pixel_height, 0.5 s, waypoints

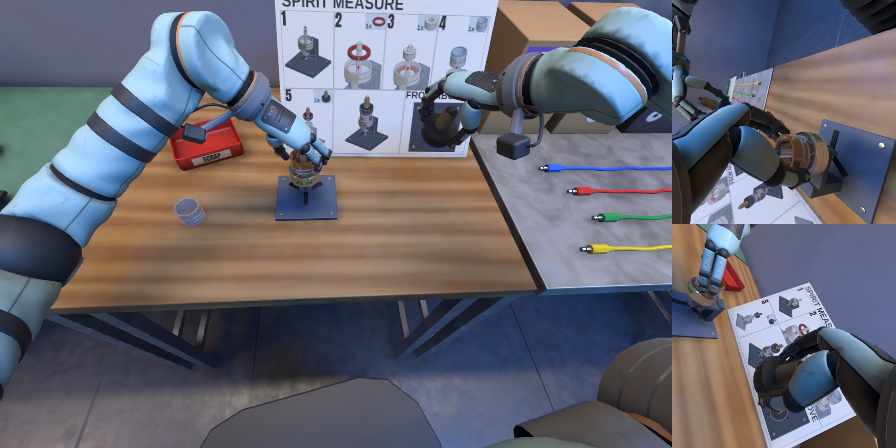R 165 264 365, -4 96 28, -60 -25 76, 44, tips 12 10 104, 17 66 105, 3 67 106. L -46 335 362, 12 94 32, -94 0 35, 46, tips 13 -10 105, 18 -69 106, 4 -68 105. Base. Camera 453, 3 82 57, 100 -4 0

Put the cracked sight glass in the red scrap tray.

R438126190500500500485t502532492i500479495m501486497 L300158121499499500476t502472494i499521496m500512498 B500500500
